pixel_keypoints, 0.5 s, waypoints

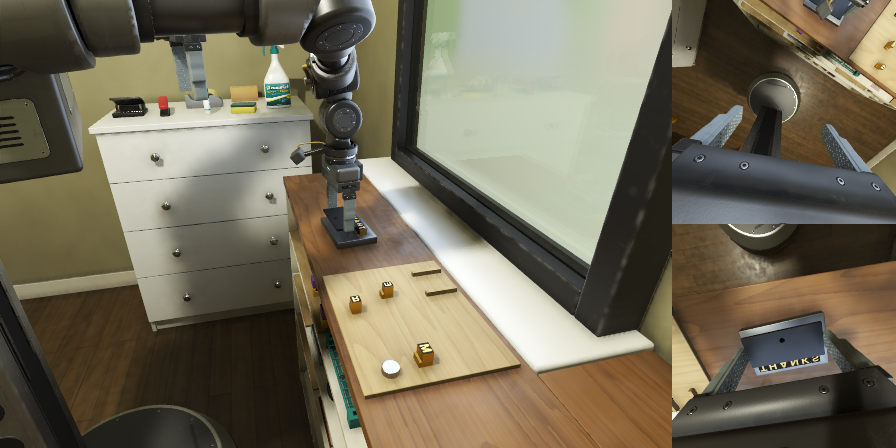R 9 -21 868, 1 89 45, -30 -43 85, 103. L -246 -233 691, 1 89 45, 50 39 -78, 110. Camera 424, -2 -89 -45

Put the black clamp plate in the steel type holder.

R504411506513508510497475500 L343178499
